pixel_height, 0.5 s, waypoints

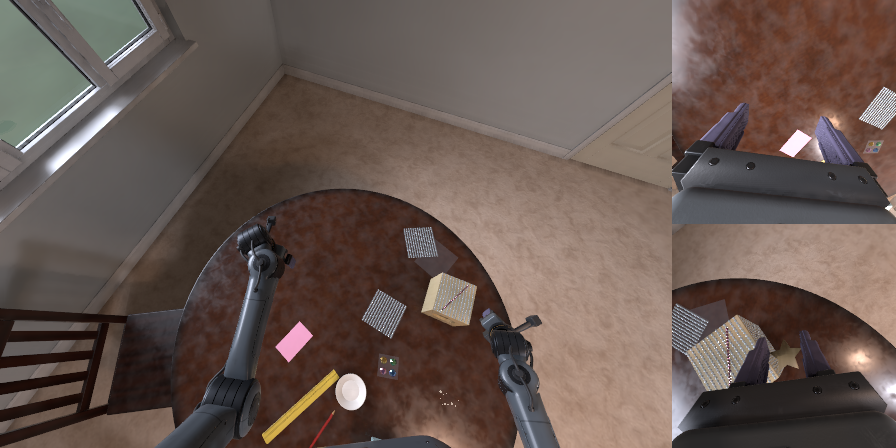R 518 872 44, 41 85 34, 64 0 -77, 44. L -194 813 231, 8 100 4, 95 -6 -31, 94. Base. Camera 1065, 0 91 41, 100 0 0

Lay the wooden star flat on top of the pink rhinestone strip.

R471299183500494500489 B500500500
